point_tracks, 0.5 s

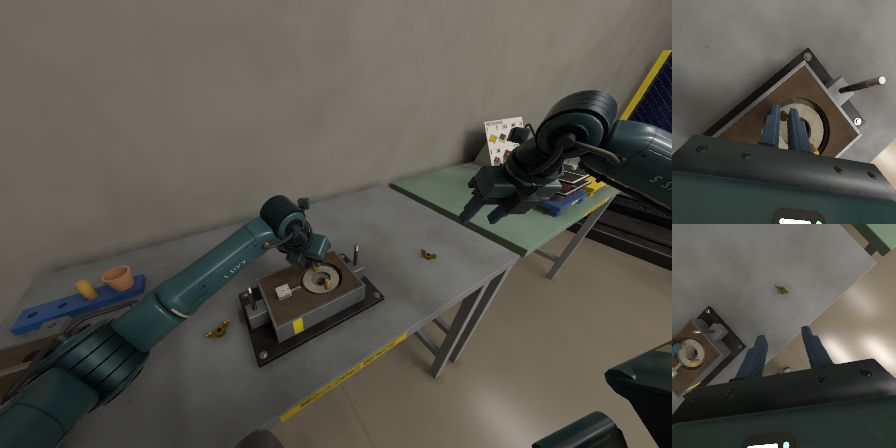R 290 -14 453, 0 51 86, 100 1 0, 48. L -56 93 567, 18 50 85, 93 19 -31, 12. Base. Camera 479, 0 -84 -55
0: (521.0, 174.7, 0.350)
1: (461.6, 215.9, 0.453)
2: (495.3, 216.1, 0.453)
10: (297.8, 238.7, 0.466)
11: (318.5, 261.4, 0.562)
12: (307.2, 258.3, 0.572)
base: (0.000, 0.000, 0.000)

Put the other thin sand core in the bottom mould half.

10: (298.1, 242.1, 0.469)
11: (317.9, 263.9, 0.566)
12: (308.0, 261.2, 0.575)
